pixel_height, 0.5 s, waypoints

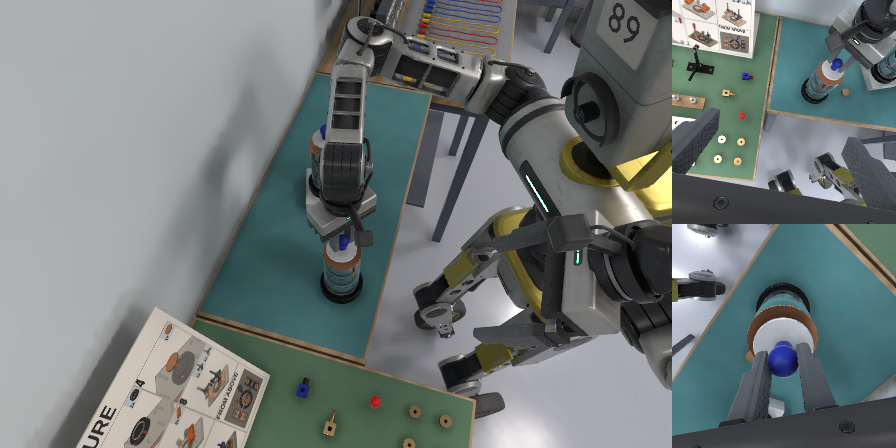R 7 666 395, 0 100 -1, -81 0 -58, 24. L 182 442 199, -56 80 21, 35 0 94, 110. Base. Camera 867, 0 84 54, 100 1 0

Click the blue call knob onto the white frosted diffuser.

R342239197500500500489 L495286426500500500500 B500500500
